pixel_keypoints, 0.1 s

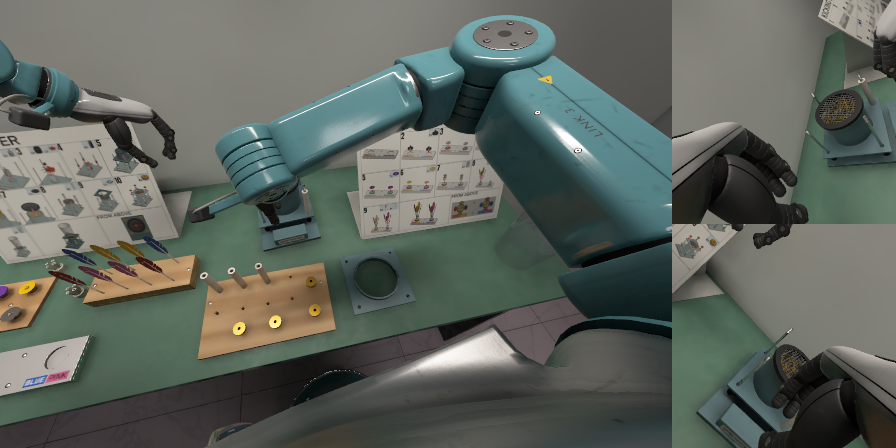R -129 -24 461, 1 59 81, -29 -77 57, 26, tips 15 26 124, 21 67 126, 4 67 125. L -358 -137 455, 0 60 80, -57 66 -50, 19, tips 15 -30 125, 21 -64 126, 4 -64 125. Base. Head -19 53. Camera 532, 0 -60 -80

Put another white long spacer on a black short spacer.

R408441473430519478424494476t500501500i500500500m500500500 L278304500313407497334390504t500500500i500500500m500500500 B500500500 E501500
